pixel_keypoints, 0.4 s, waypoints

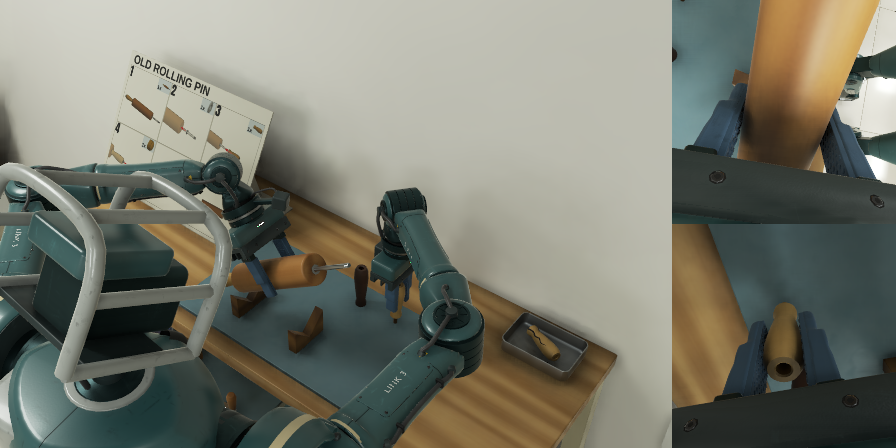R 111 135 1463, 0 78 63, -63 49 -60, 25. L -92 95 1390, 45 86 24, -63 50 -60, 54. Base. Camera 1957, -1 -78 -63

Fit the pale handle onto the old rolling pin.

R575516459570586460564596470 L412491499433596501458566497 B500500500
